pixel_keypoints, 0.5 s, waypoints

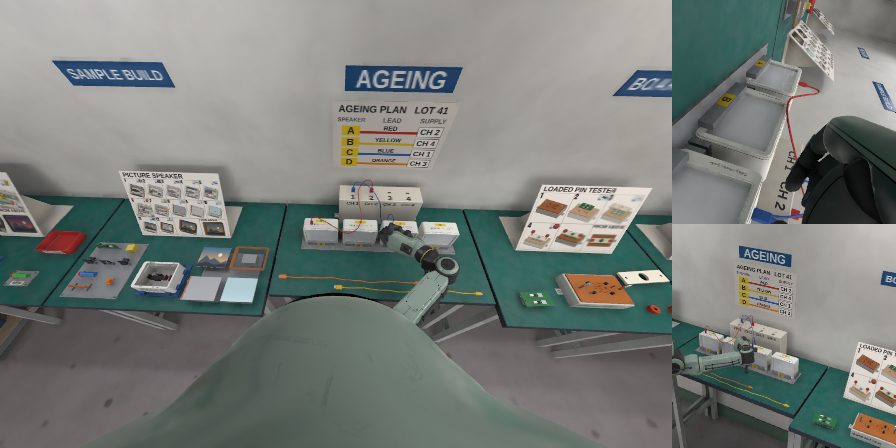R 236 22 908, 5 -55 83, -99 -13 -2, 19, tips 22 30 129, 23 83 131, 8 53 89, -13 49 79. Base. Camera 1676, 0 -58 -81

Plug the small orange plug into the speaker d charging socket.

R557530450567517457560511465t500500500i500500500m500500500r500500500 B500500500
